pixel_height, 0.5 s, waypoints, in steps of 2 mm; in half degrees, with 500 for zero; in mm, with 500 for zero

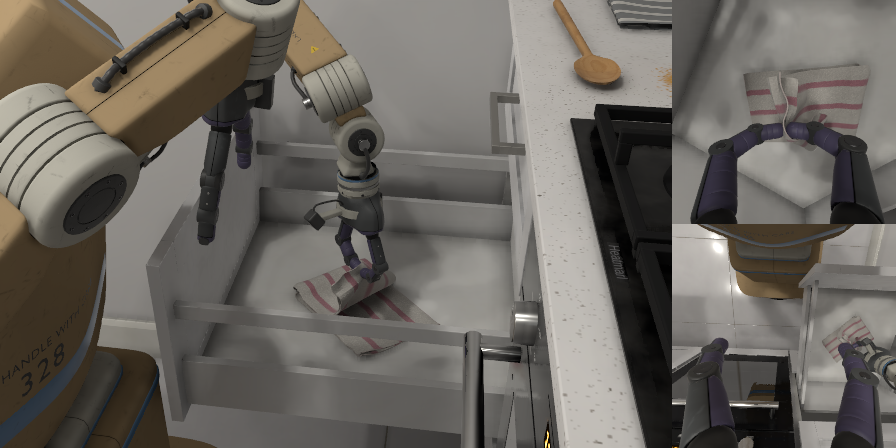R -114 411 691, -12 99 2, 15 0 99, 126, tips 0 -74 146, 0 74 147. L 39 715 946, 5 100 -6, -54 8 84, 0, tips 0 10 130, 0 -7 130. Camera 1245, 0 55 84, 100 0 0

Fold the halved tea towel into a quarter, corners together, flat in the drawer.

R226190417 L374310242494500496499t500497498i500504498
